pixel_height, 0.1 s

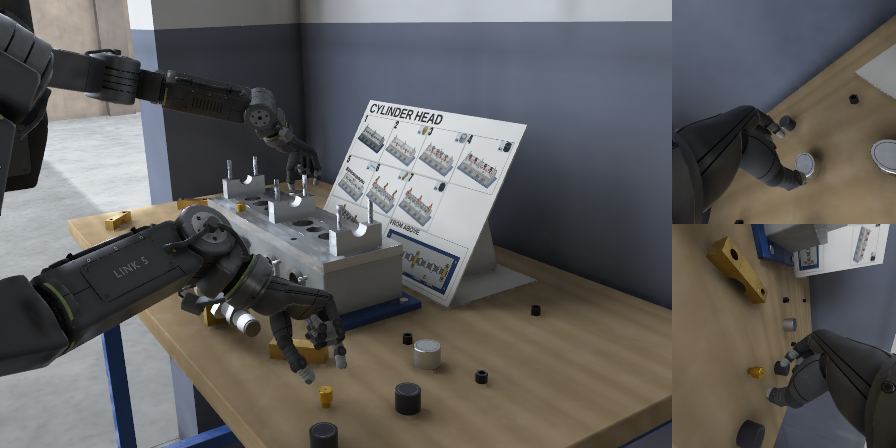R -27 390 701, 39 79 -46, 76 1 65, 21, tips 12 16 104, 12 63 106, 5 37 62, -8 34 55, -18 33 49. L -83 367 1482, 0 100 0, -75 0 -66, 36, tips 12 -6 105, 12 -73 105, 5 -36 62, -8 -33 55, -18 -32 50. Base. Camera 442, -1 30 95, 100 3 0

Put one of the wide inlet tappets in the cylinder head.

R323362056517499515501t500500500i500500500m500500500r500500500l501500499 L303183075500500500499t499500500m500500499r500500500l500500500 B500500500
